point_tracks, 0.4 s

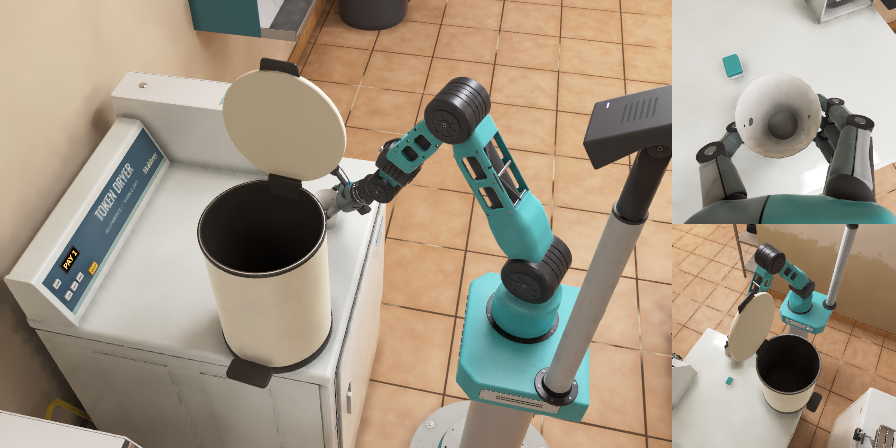R -17 -46 1728, -58 21 79, 53 -64 56, 59, tips 0 -41 122, 19 34 123, 0 33 123, -19 28 123. Camera 1311, -3 -67 -74
0: (357.1, 193.1, 1.633)
1: (319.8, 214.6, 1.705)
2: (336.5, 195.0, 1.750)
3: (0.000, -0.041, 0.122)
4: (0.019, 0.034, 0.123)
5: (0.000, 0.033, 0.123)
6: (-0.019, 0.028, 0.123)

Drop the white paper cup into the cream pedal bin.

0: (357.3, 189.4, 1.626)
1: (321.8, 208.9, 1.703)
2: (334.8, 193.7, 1.738)
3: (0.000, -0.033, 0.122)
4: (0.019, 0.030, 0.123)
5: (0.000, 0.029, 0.123)
6: (-0.019, 0.025, 0.123)
